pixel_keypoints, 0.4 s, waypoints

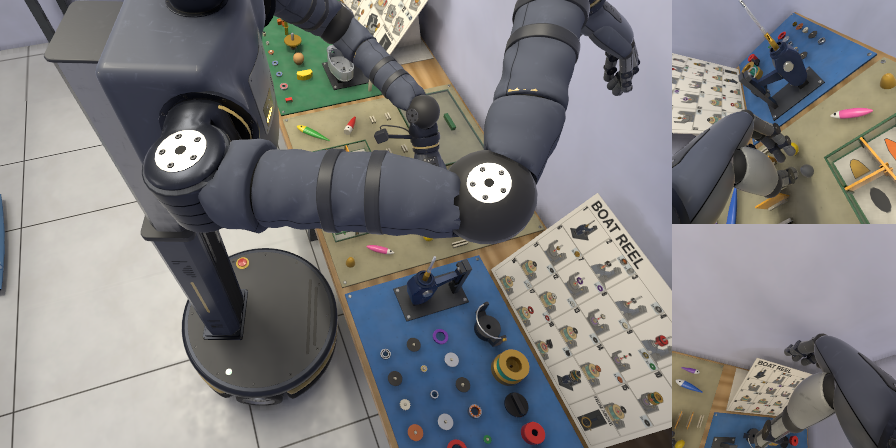R 358 -223 690, -3 53 85, 100 2 2, 96, tips 15 -12 123, 21 106 124, 4 106 125, -13 107 122, -28 104 102. L 202 -51 1107, -2 54 84, -29 -81 51, 12, tips 15 -33 125, 24 -61 125, 6 -60 125, -10 -41 66, -22 -40 59. Base. Camera 1764, 3 -53 -85

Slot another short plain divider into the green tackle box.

R778168500697277500772280500 L638442492620477494627497491t500499500i500500500m500500500r500501500l500500499 B500500500
